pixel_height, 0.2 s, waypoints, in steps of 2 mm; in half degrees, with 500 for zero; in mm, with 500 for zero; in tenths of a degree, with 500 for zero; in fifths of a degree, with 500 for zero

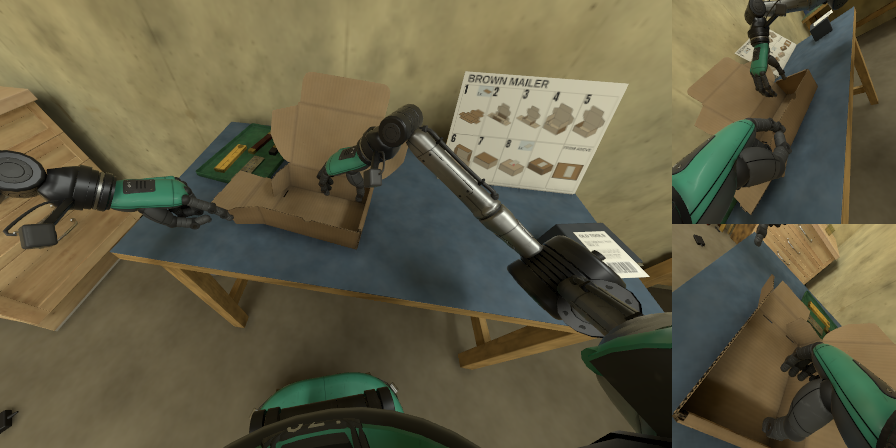R 24 379 405, 9 99 14, -94 4 34, 65, tips 15 6 124, 21 86 125, 4 87 125, -12 88 121, -27 88 109. L -272 361 282, 17 98 10, -87 20 -46, 0, tips 32 -78 94, 29 -110 122, 5 -41 64, -10 -37 59, -22 -37 54. Base. Head -9 43. Camera 1276, 2 78 63, 100 -2 0

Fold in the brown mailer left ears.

R336200432500501500499t500500500i500500500m500500500r500500500l500502500 L197226458t500500501i500500500m500500500r500500500l500500500 B500500500
